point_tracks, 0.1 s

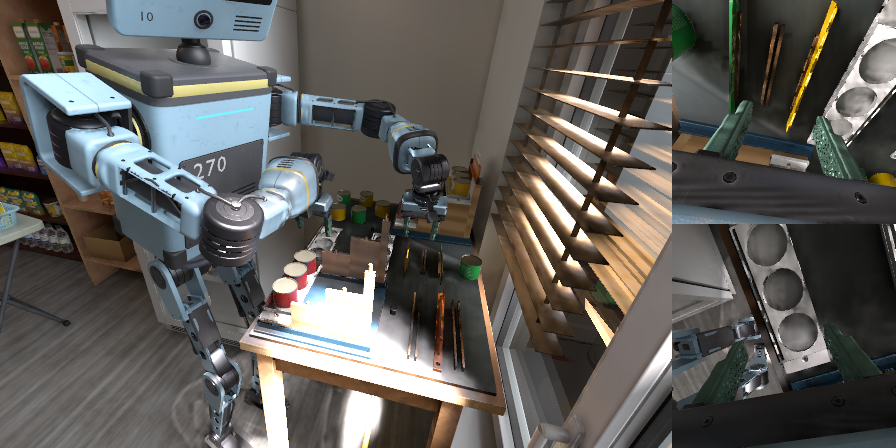R -62 10 943, 6 72 69, 92 24 -32, 77. L 234 26 918, 5 74 67, -97 -13 22, 61. Base. Camera 551, 2 -89 -46
0: (308.6, 194.1, 0.860)
1: (298.6, 222.5, 0.959)
2: (328.7, 230.7, 0.927)
10: (423.9, 198.4, 0.838)
11: (403.6, 230.3, 0.927)
12: (433.3, 234.3, 0.909)
base: (0.000, 0.000, 0.000)

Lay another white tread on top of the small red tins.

0: (312.8, 197.0, 0.888)
1: (302.4, 225.0, 0.985)
2: (333.1, 230.1, 0.962)
10: (441.0, 205.4, 0.856)
11: (419.9, 235.2, 0.948)
12: (449.3, 239.4, 0.929)
